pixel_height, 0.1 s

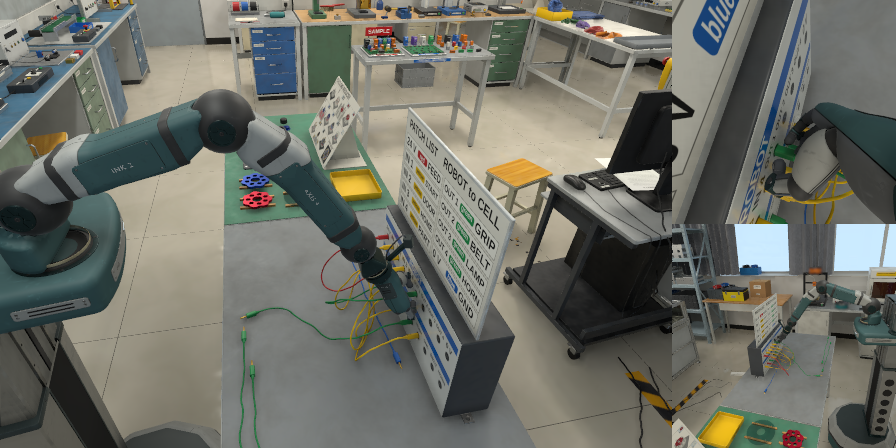R 188 728 734, 52 56 65, 16 68 -72, 14, tips 17 27 106, 17 69 107, 6 44 67. Base. Camera 889, 1 58 81, 100 -1 0

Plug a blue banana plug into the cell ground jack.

R410292164500500499499t500500500i500499501m500500506 B500500500
